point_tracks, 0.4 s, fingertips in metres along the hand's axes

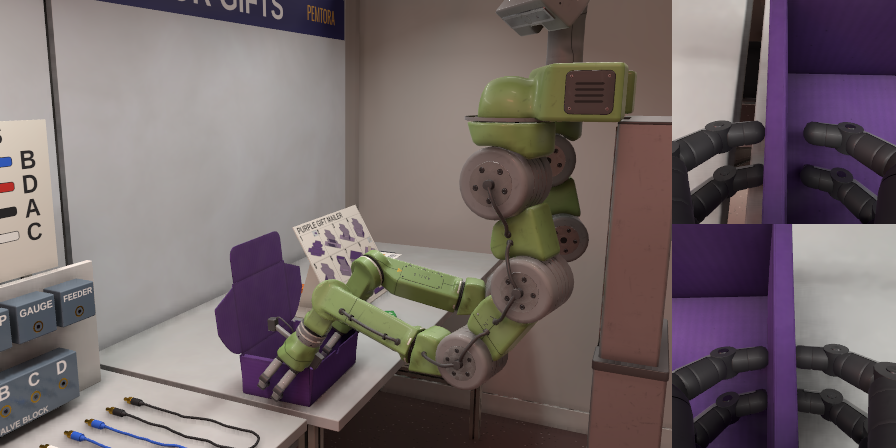R -34 309 1599, -46 81 37, 40 -18 90, 13, tips 19 -17 130, 18 12 130, -18 12 129, -18 -20 130. L -128 348 1389, -48 79 39, 42 -18 89, 26, tips 19 21 130, 18 -21 130, -18 -21 130, -18 21 131. Base. Camera 635, 0 -98 -20
0: (344.0, 312.6, 1.555)
1: (318.2, 352.4, 1.584)
2: (324.0, 347.5, 1.614)
3 thumb: (0.019, -0.017, 0.130)
4 index: (0.018, 0.012, 0.130)
5 middle: (-0.018, 0.012, 0.129)
6 ring: (-0.018, -0.020, 0.130)
10: (300.7, 347.0, 1.343)
11: (280.0, 383.3, 1.410)
12: (269.2, 392.0, 1.369)
13 thumb: (0.019, 0.021, 0.130)
14 index: (0.018, -0.021, 0.130)
15 middle: (-0.018, -0.021, 0.130)
16 ring: (-0.018, 0.021, 0.131)
base: (0.000, 0.000, 0.000)

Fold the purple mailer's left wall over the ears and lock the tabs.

0: (345.5, 314.1, 1.554)
1: (317.8, 353.3, 1.581)
2: (324.9, 347.4, 1.617)
3 thumb: (0.019, -0.020, 0.130)
4 index: (0.018, 0.015, 0.130)
5 middle: (-0.018, 0.015, 0.130)
6 ring: (-0.018, -0.024, 0.130)
10: (300.3, 349.0, 1.345)
11: (279.2, 385.2, 1.411)
12: (268.6, 393.9, 1.370)
13 thumb: (0.019, 0.020, 0.129)
16 ring: (-0.018, 0.021, 0.130)
